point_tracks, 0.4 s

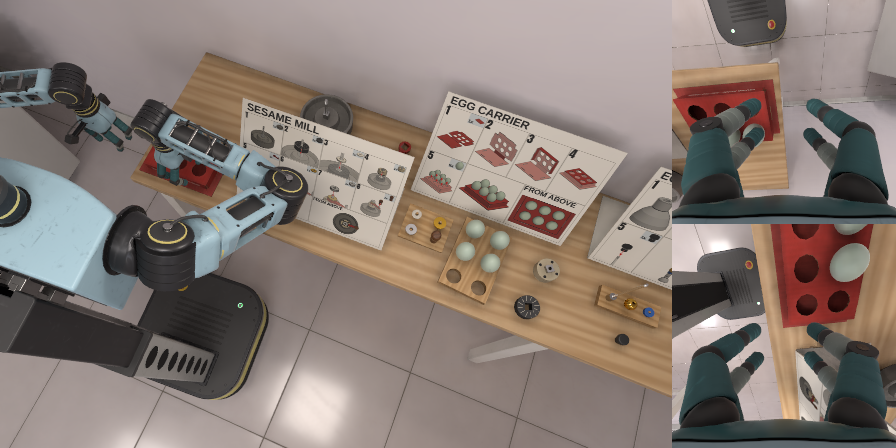R -376 -139 1203, 0 32 95, 45 -84 29, 47, tips 18 -31 131, 19 32 131, -19 32 131, -19 -32 131. L -564 -222 1228, 0 33 94, -89 -43 15, 46, tips 19 31 131, 19 -32 132, -19 -31 131, -19 31 131. Base. Camera 1235, 0 -33 -95
0: (167.9, 143.7, 1.089)
1: (176.2, 177.8, 1.193)
2: (190.8, 156.0, 1.212)
3: (0.018, -0.031, 0.131)
4: (0.019, 0.032, 0.131)
5: (-0.019, 0.032, 0.131)
6: (-0.019, -0.032, 0.131)
10: (89.7, 109.5, 1.114)
11: (101.5, 130.3, 1.233)
12: (123.0, 140.8, 1.223)
13: (0.019, 0.031, 0.131)
14: (0.019, -0.032, 0.132)
15: (-0.019, -0.031, 0.131)
16: (-0.019, 0.031, 0.131)
base: (0.000, 0.000, 0.000)

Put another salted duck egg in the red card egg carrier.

0: (168.6, 144.2, 1.088)
1: (176.7, 178.2, 1.192)
2: (191.3, 156.4, 1.212)
10: (90.2, 109.8, 1.114)
11: (101.9, 130.5, 1.232)
12: (123.4, 141.0, 1.222)
14: (0.019, -0.031, 0.132)
base: (-0.003, -0.062, 0.002)
